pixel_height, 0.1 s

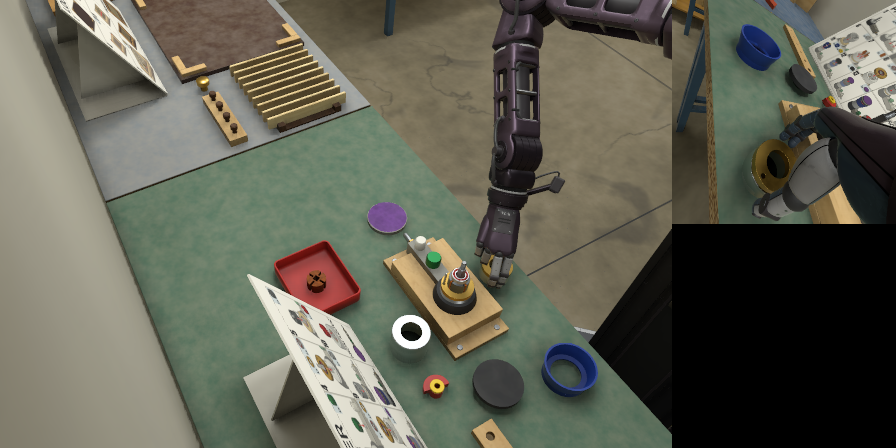R 285 830 579, 0 100 0, -25 0 -97, 66, tips 12 0 105, 20 79 106, 5 79 105, -8 34 53, -19 34 46. Base. Camera 861, 0 78 63, 100 0 0

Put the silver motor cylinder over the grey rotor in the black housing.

R496265028501487500504t500498500i500502500m500502500r500499502l501499503 B500500500
